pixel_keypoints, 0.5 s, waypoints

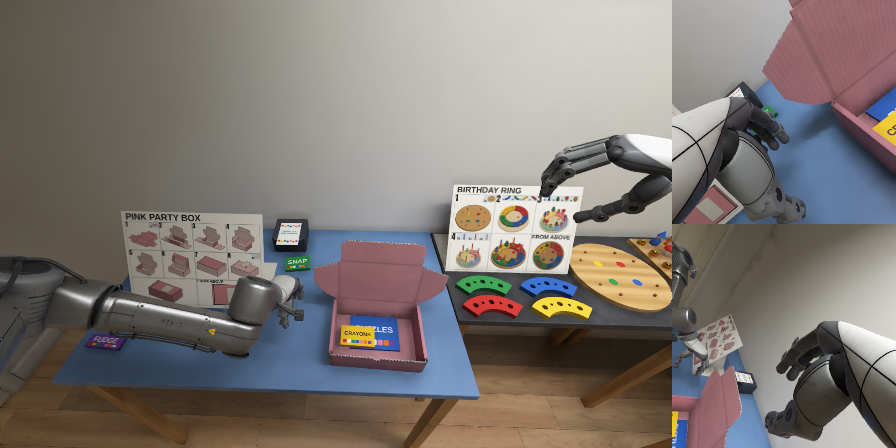R 352 -34 434, -38 48 79, -72 -69 6, 48, tips 13 19 134, 25 83 135, 7 83 135, -11 84 131. L -116 226 756, 3 75 66, -19 65 -73, 70, tips 12 -8 134, 25 -94 136, 7 -94 135, -11 -95 131. Base. Head 0 41. Camera 1591, 0 -75 -66

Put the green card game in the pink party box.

R831384499747489499710441500t500500500i500500500m500500500r500500500 L438578518438644512450597519t500500500i500501500m500500500r500500500 B500500500
